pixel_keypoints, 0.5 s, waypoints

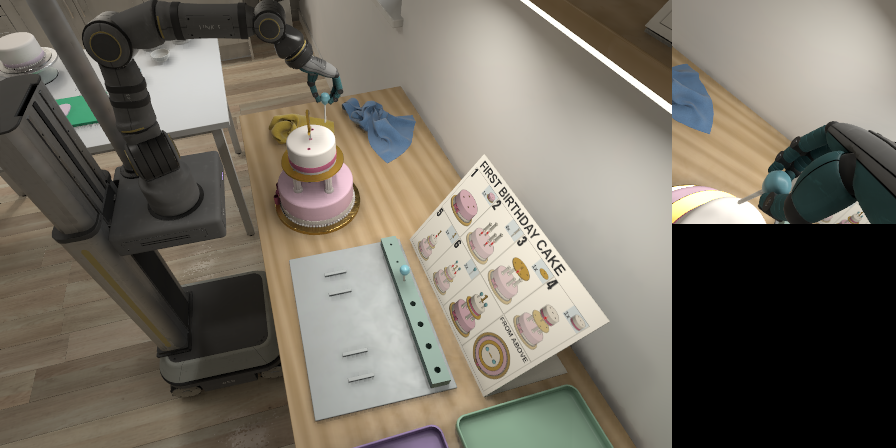R -27 -300 967, 0 63 78, 100 -4 4, 15, tips 13 25 104, 20 53 105, 5 53 105. Base. Camera 882, -4 -63 -77

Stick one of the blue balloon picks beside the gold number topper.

R470247515468317514476317514t501512497i499494498m500495498 B500500500
